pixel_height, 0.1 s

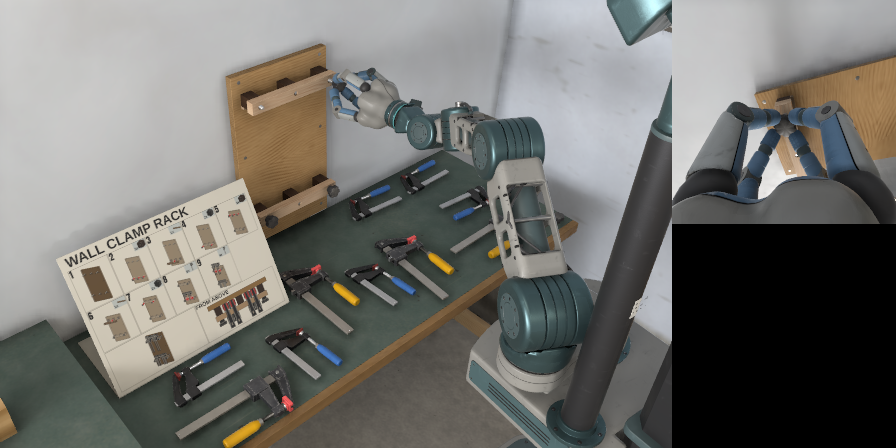R 18 703 1405, -65 0 76, -65 50 -57, 23, tips 0 -19 157, 21 0 157, 0 23 157, -21 0 157. Base. Camera 1119, 0 61 79, 100 0 0

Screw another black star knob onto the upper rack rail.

R342085416505500494485t500510495i483502492m501483492r517502492 B500500500
